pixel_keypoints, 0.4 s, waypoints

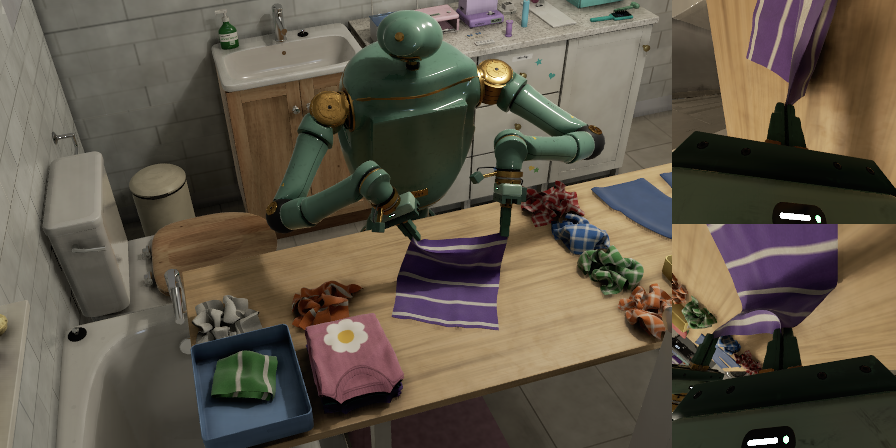R 197 31 1743, 56 64 53, -82 34 46, 2. L 422 19 1736, -4 99 12, 3 -12 99, 2. Base. Camera 1243, -7 -78 -62

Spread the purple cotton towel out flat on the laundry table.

R551477520581519519571524521 L666444518662513522664515518 B500500500
